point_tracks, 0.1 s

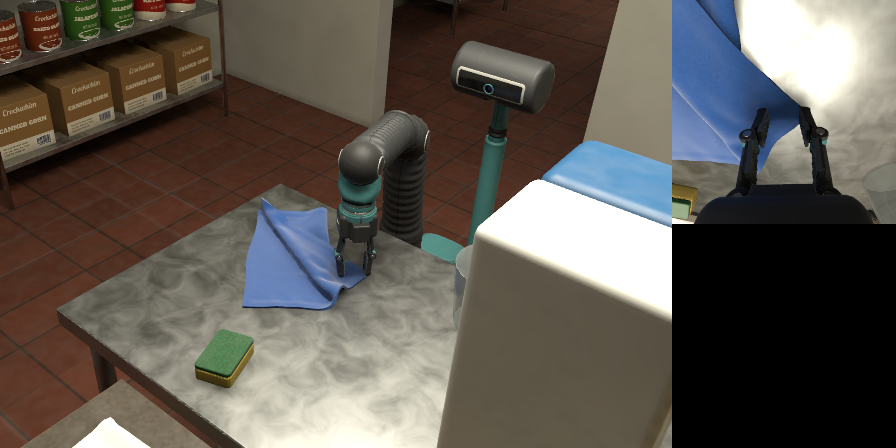R 35 84 1402, -4 83 56, 99 -5 14, 39. Camera 1769, 4 -83 -56
0: (356.5, 214.8, 1.335)
1: (338.2, 267.2, 1.398)
2: (367.9, 265.5, 1.406)

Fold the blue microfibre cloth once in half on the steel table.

0: (356.4, 215.8, 1.336)
1: (340.7, 268.0, 1.400)
2: (365.4, 266.5, 1.406)
